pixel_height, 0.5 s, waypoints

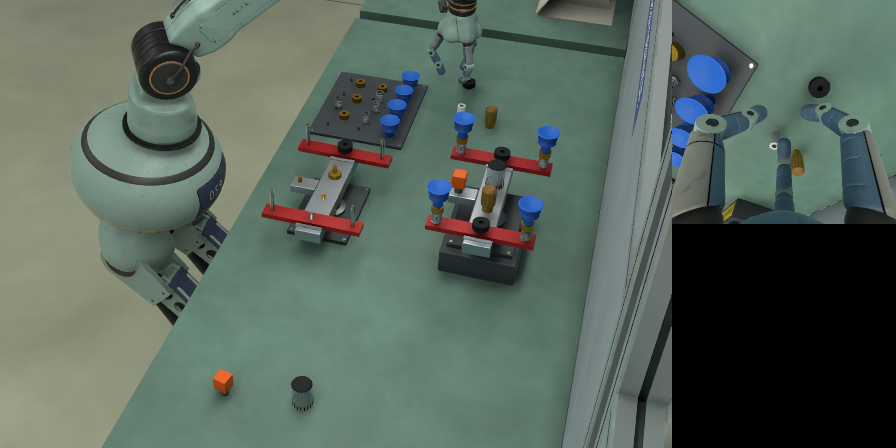R 258 1155 1813, -1 100 -1, 99 1 -17, 46, tips 0 -31 146, 27 15 146, -27 16 146. Base. Camera 1230, -1 66 75, 100 1 0

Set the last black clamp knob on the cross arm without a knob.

R469068050501475499499t500500500i500500500m500500500 B500500500
